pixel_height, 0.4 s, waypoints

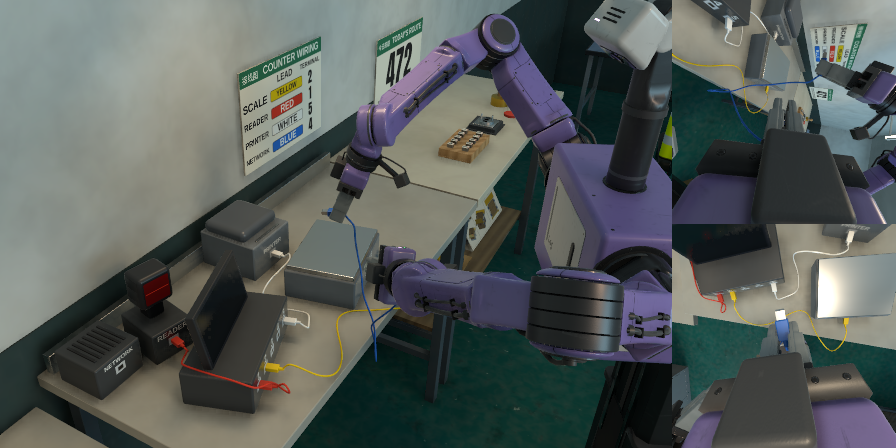R 12 670 1147, -33 94 6, 18 -1 98, 16. L 78 692 989, -30 41 86, 11 -88 46, 7. Base. Camera 992, 1 52 85, 100 -1 0

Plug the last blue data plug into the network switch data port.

R321285155500500501485 L377343126499499500493 B500500500
